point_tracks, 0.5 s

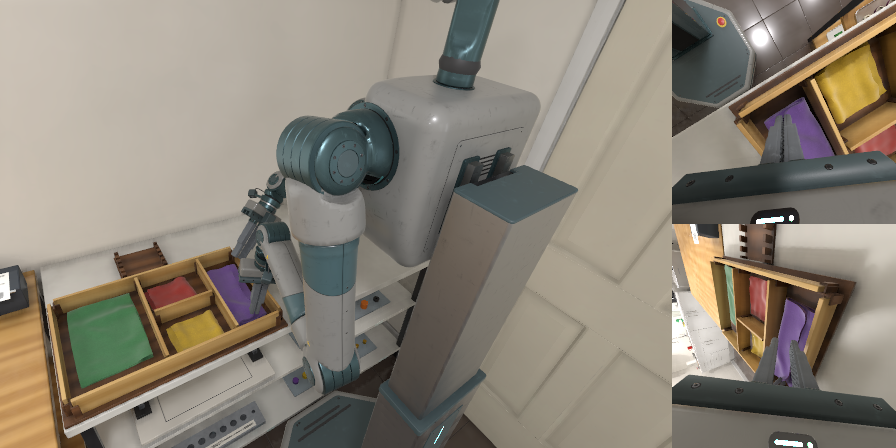R -304 96 1156, -48 86 -15, 48 40 78, 21. L -232 241 1052, -29 81 50, -92 -10 -37, 2. Base. Camera 855, 12 -82 -56
0: (257.8, 220.7, 1.174)
1: (233.8, 251.4, 1.140)
2: (242.7, 255.8, 1.172)
10: (261.8, 276.2, 0.992)
11: (249.8, 307.2, 1.048)
12: (257.7, 307.4, 1.056)
base: (0.000, 0.000, 0.000)

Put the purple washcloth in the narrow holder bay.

0: (257.8, 220.7, 1.174)
1: (233.7, 251.4, 1.140)
2: (242.6, 255.8, 1.172)
10: (269.1, 276.1, 1.001)
11: (253.1, 306.6, 1.052)
12: (259.9, 307.1, 1.060)
